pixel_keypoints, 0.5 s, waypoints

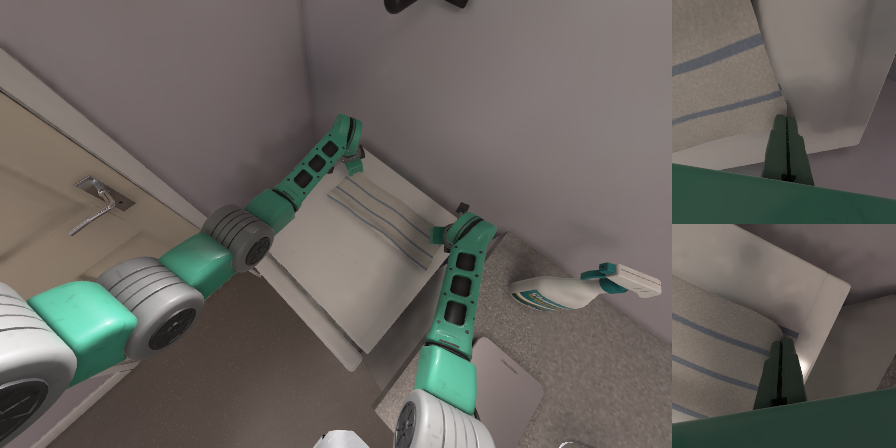R 335 45 764, 16 9 98, 98 5 -17, 1. L 61 -192 862, 15 19 97, -34 -91 23, 1. Base. Head 44 67. Camera 1584, 0 -38 -92

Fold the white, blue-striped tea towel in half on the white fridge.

R615517500595519503612521497 L513396500514410504518428496 B500500500
